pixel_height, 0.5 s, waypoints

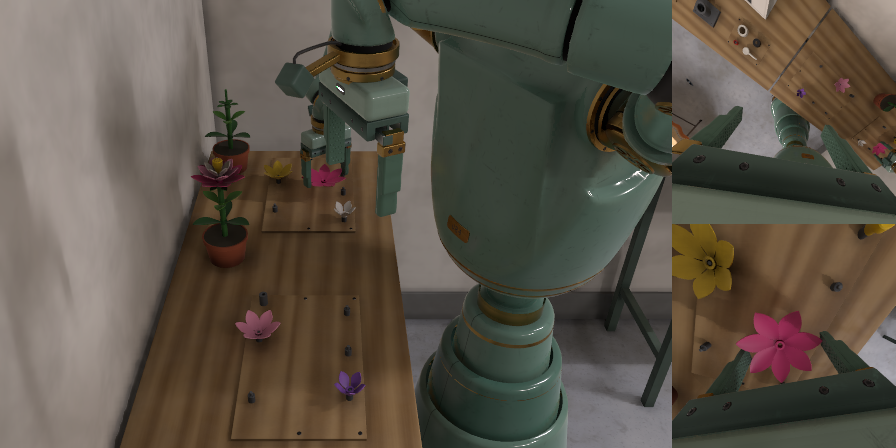R -18 801 1377, 0 100 0, 82 0 57, 96. L 28 370 633, 0 100 0, -44 0 90, 110. Base. Camera 858, 0 56 83, 100 -1 0

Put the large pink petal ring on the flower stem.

R267124170500540500492 L358176487
